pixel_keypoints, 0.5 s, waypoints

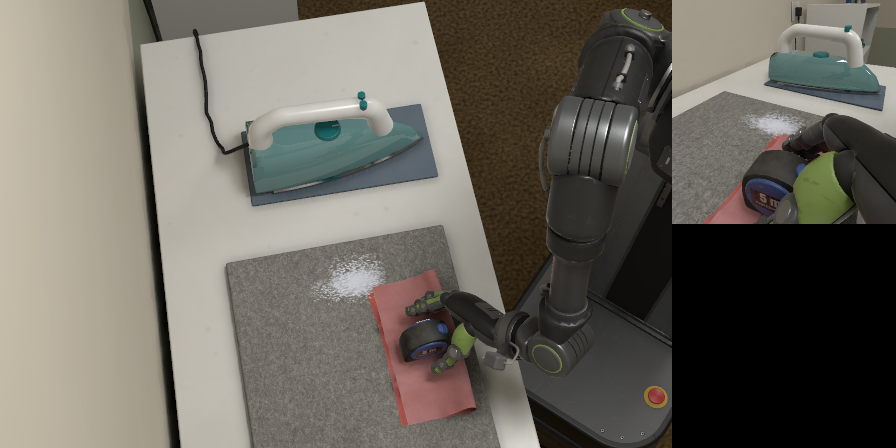R 130 160 1489, -61 53 58, -33 -84 43, 75, tips 16 4 113, 25 94 112, 7 96 115, -12 97 112, -28 93 93. Camera 1459, -3 -45 -89

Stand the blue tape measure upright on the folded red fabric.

R667573467619687468593593470t500500500i500502500m500500500r500500500l500500501
